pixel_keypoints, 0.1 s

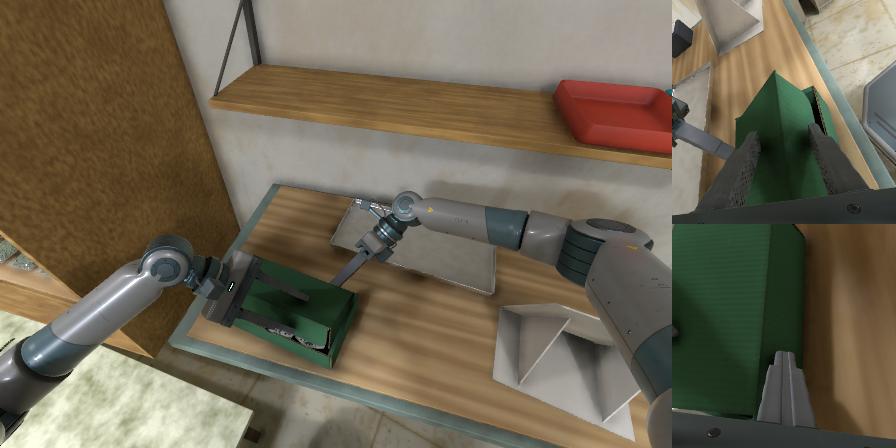R 2 149 750, -66 71 24, 36 2 93, 0. L -85 182 612, 74 48 48, -38 88 -29, 58. Base. Head 0 46. Camera 1539, 0 -69 -72

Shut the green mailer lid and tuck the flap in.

R532538500498587500501585500 L409601513452656514466607511 B500500500
